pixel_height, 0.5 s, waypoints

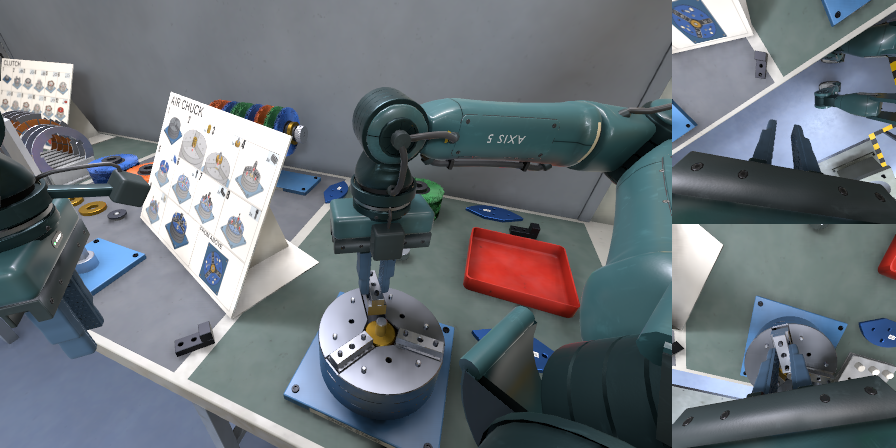R 51 298 295, 0 100 0, 99 0 12, 16. L -248 257 188, 0 100 0, 37 0 -93, 22. Base. Head -37 34. Camera 407, 0 57 82, 100 0 0

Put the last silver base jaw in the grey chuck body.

R372288098500500500484 L082330151 B500500500
